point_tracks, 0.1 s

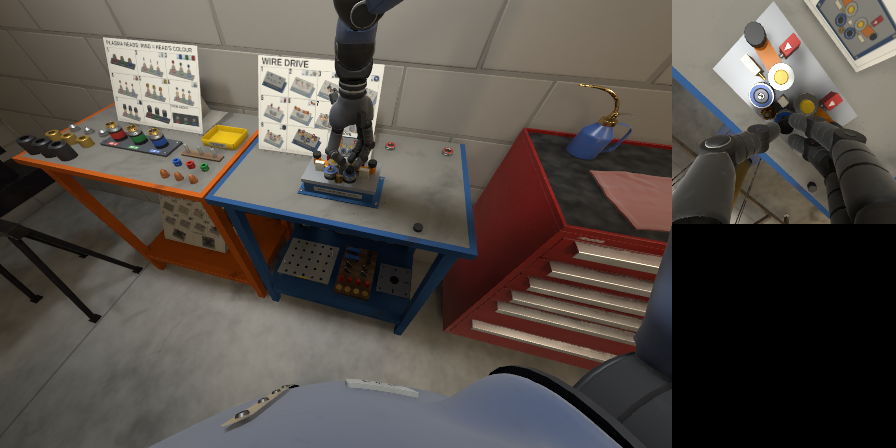R 36 -174 670, 0 64 77, 87 -39 32, 10, tips 0 -16 176, 15 15 178, -15 16 178. Base. Camera 535, 0 -63 -77
0: (350.2, 117.7, 0.578)
1: (343.6, 161.6, 0.666)
2: (352.7, 158.3, 0.675)
3: (0.000, -0.016, 0.176)
4: (0.015, 0.015, 0.178)
5: (-0.015, 0.016, 0.178)
base: (0.000, 0.000, 0.000)

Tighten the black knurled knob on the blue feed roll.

0: (350.5, 118.2, 0.577)
1: (345.6, 163.2, 0.661)
2: (351.4, 157.8, 0.677)
